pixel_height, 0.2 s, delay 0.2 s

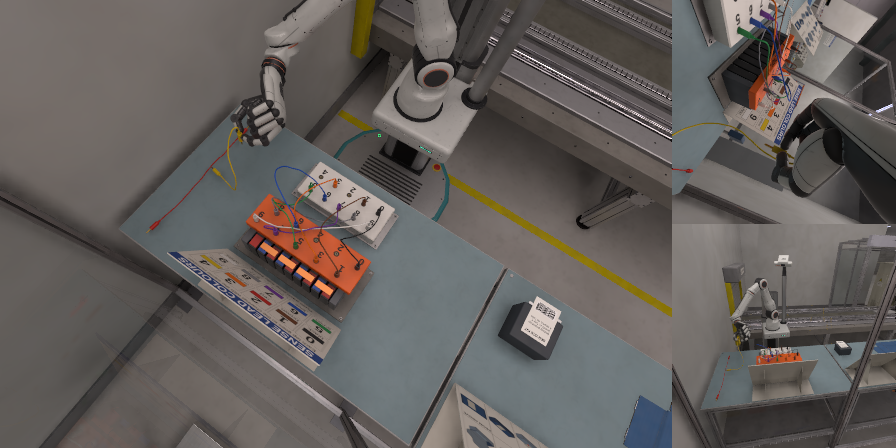R -214 866 565, -77 22 -60, 62 -2 -79, 0, tips 26 51 155, 27 78 157, 9 64 89, -15 61 79, -31 60 72. Base. Camera 1113, 5 94 35, 100 -5 0

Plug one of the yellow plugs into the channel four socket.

R237136247500500500500t502510495i501492495m500500500r500500500l501500500
